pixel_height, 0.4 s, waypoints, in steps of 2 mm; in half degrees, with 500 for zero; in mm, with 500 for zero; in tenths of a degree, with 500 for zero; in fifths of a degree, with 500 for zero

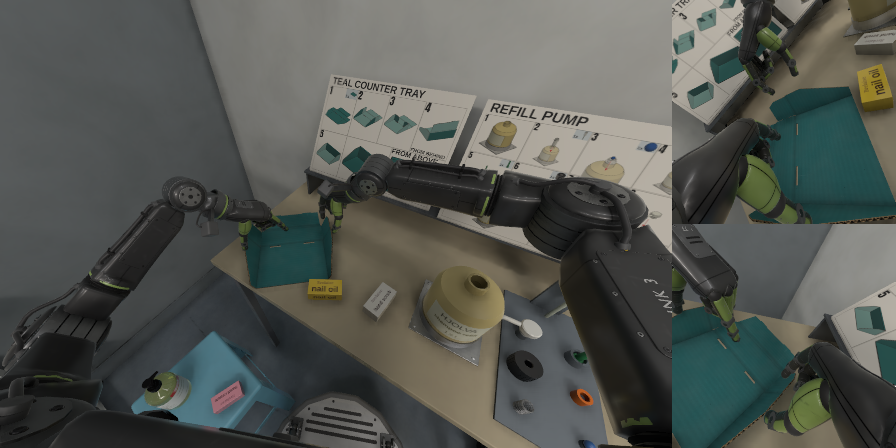R -19 435 443, -16 98 -10, -51 0 86, 32, tips 16 14 125, 16 79 126, 7 44 73, -10 40 65, -21 39 59. L -192 463 409, 8 100 4, -85 8 -51, 72, tips 15 12 123, 15 -106 124, 6 -44 75, -10 -40 67, -22 -39 60. Base. Head 8 45. Camera 1342, 0 71 70, 100 0 0

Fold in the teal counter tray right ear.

R343223433495497510520t499487499i499514499m500500502r500500502l500500501 L268242434497468502501t500500500i501500500m500500500r500500500l500500500 E499500
